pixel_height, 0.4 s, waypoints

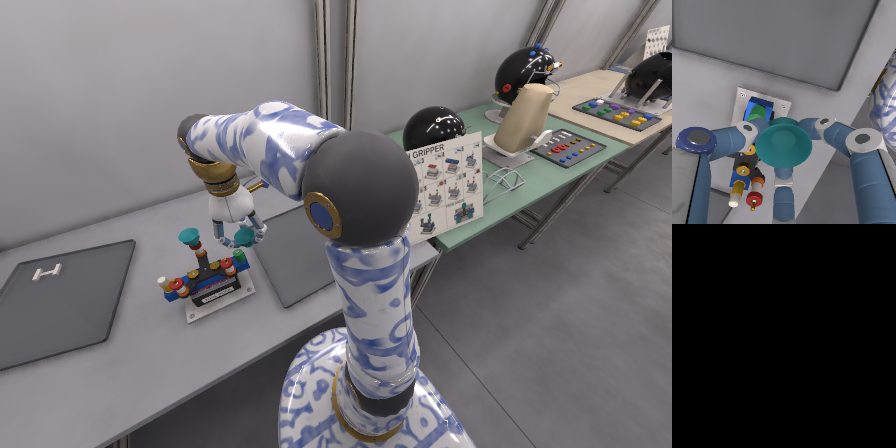R -215 454 381, 0 100 0, 30 0 -95, 29, tips 0 -23 145, 19 11 145, -19 11 146. Base. Head -30 47. Camera 657, 0 73 68, 100 0 0

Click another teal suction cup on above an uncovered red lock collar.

R186258205500487501485t500505498i492496497m508496496
